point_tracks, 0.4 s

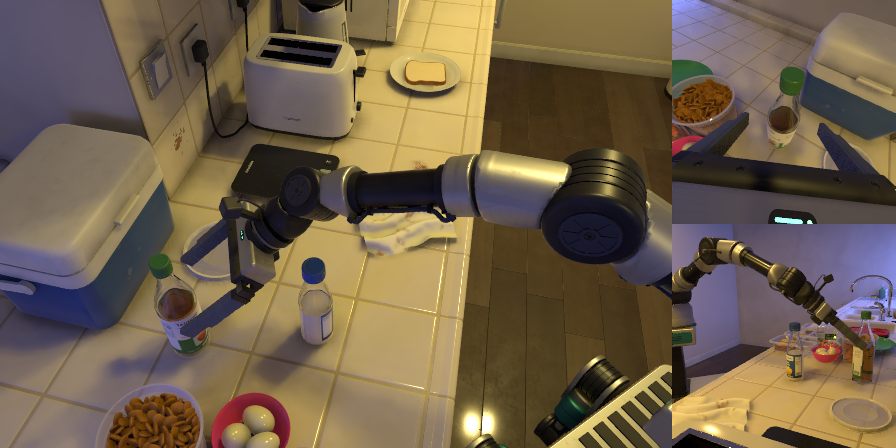R -232 109 851, -73 55 40, -19 -73 65, 128. Camera 853, -1 -67 -75
0: (239.7, 251.7, 0.802)
1: (190.4, 331.3, 0.802)
2: (189.5, 255.4, 0.899)

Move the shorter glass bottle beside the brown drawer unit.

0: (272.6, 214.8, 0.755)
1: (220.9, 299.8, 0.755)
2: (216.2, 223.5, 0.852)
